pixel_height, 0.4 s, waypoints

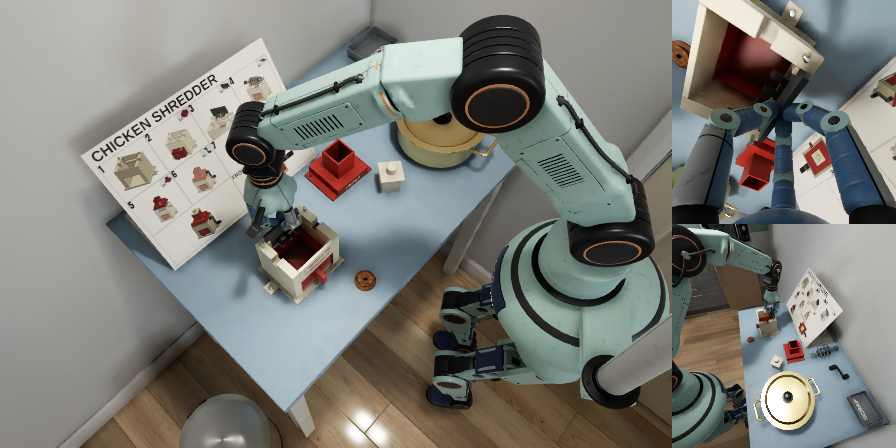R -114 826 460, 4 100 -2, -74 4 67, 2, tips 0 -13 147, 6 3 145, -6 3 146. Base. Camera 961, 0 88 48, 100 0 0

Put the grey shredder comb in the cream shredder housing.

R278220134500500500507t500495500i504503500m496503500 B500500500
